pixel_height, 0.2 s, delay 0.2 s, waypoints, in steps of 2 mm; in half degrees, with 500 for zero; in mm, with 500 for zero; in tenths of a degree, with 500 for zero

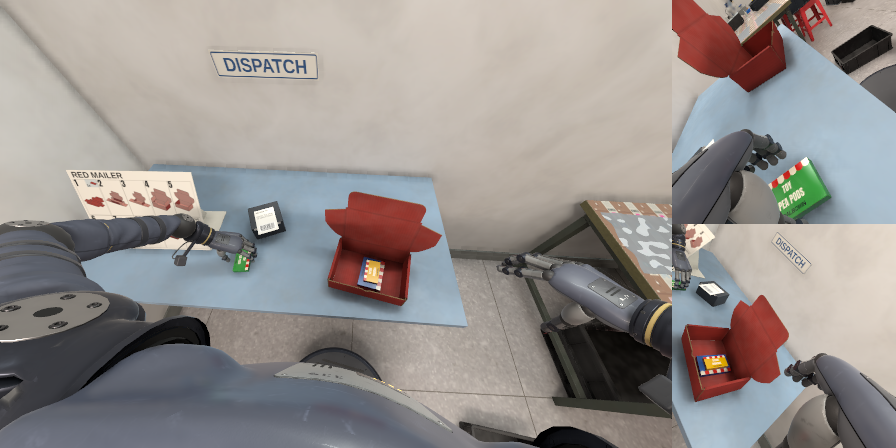R 356 422 132, -7 98 20, -40 -21 89, 96, tips 15 -12 123, 21 106 124, 4 107 125, -12 107 122, -28 104 102. L -348 735 361, 0 100 0, -100 0 -4, 75, tips 15 -4 125, 21 -94 125, 4 -93 125, -12 -94 122, -27 -91 108. Base. Camera 1572, 0 82 57, 100 0 0

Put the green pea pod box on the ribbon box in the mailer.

R525295575t500500500i500500500m501500500r500500500l501499501 L240260412500500500503t500504500i500501500m500499500r500500500l499497498 B500500501
